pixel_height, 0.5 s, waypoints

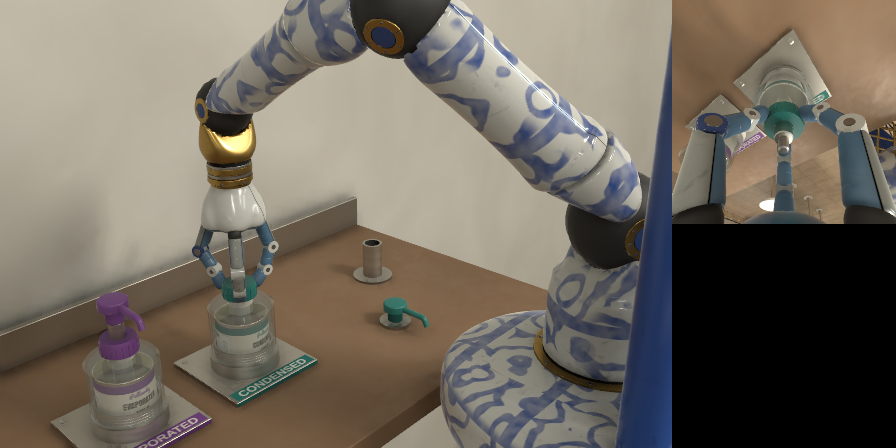R -149 482 964, 0 100 -1, 93 0 -38, 40, tips 0 -28 145, 24 13 145, -25 15 146. Base. Camera 615, -1 38 92, 100 3 0

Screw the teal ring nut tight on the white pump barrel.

R238282133500531500504t500497500i502501500m498501500 B500500500
